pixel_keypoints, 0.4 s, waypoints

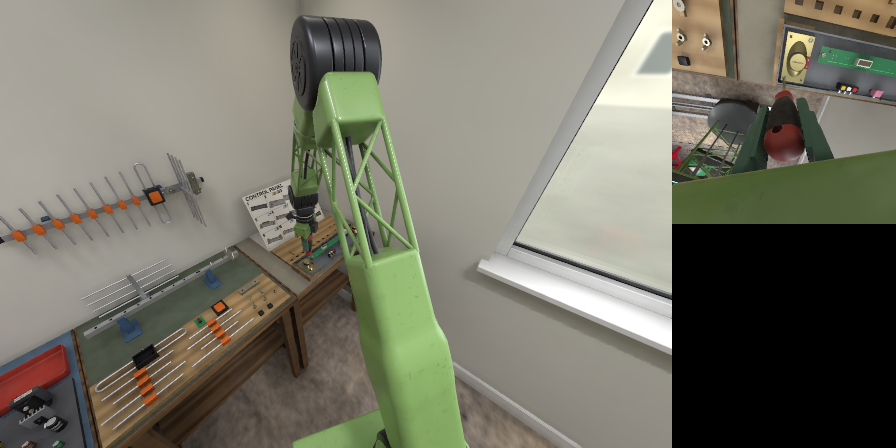R -116 97 927, 0 82 57, 28 -55 79, 32. Base. Camera 761, 0 -83 -56

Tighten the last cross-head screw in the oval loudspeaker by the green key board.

R469499503471536516473533489 B500500500
